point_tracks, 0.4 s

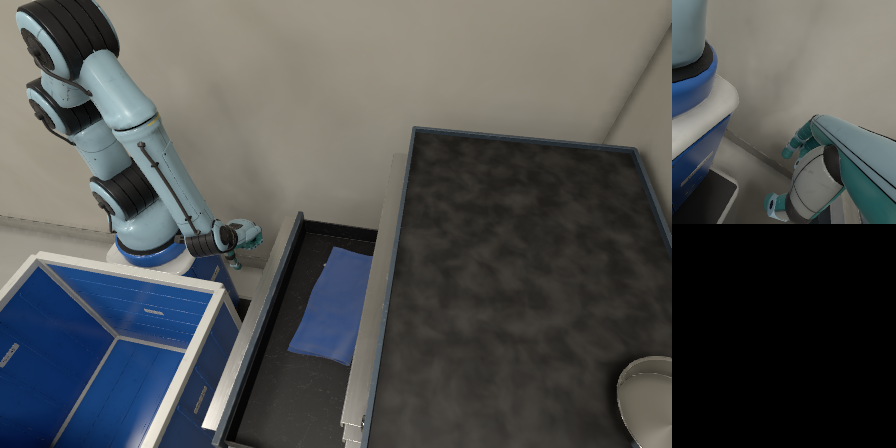R -264 83 1141, 4 64 77, 22 -75 62, 37, tips 18 18 148, 18 93 149, 8 52 89, -11 48 79, -25 47 71. Camera 1529, -4 -65 -76
0: (231.5, 225.5, 1.048)
1: (237.8, 260.7, 1.123)
2: (245.1, 244.5, 1.158)
3: (0.018, 0.018, 0.148)
4: (0.018, 0.093, 0.149)
5: (0.008, 0.052, 0.089)
6: (-0.011, 0.048, 0.079)
7: (-0.025, 0.047, 0.071)

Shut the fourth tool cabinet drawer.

0: (235.5, 237.5, 1.089)
1: (241.3, 270.9, 1.163)
2: (248.3, 255.0, 1.198)
3: (0.018, 0.017, 0.148)
7: (-0.025, 0.046, 0.070)
